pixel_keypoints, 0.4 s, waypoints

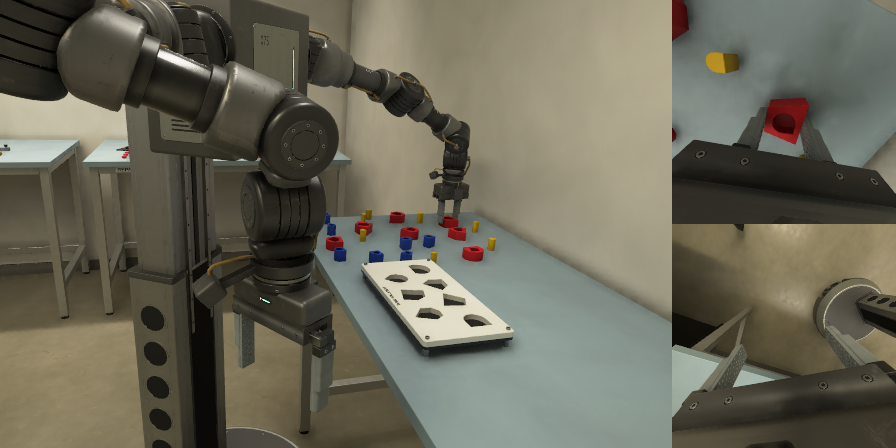R -65 177 577, -5 95 31, -77 -23 59, 110. L 376 -17 1665, -4 95 31, 93 -8 36, 46. Base. Camera 1357, 4 -95 -31

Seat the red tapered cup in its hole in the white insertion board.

R445585500 L614435498617487497604488499 B500500500
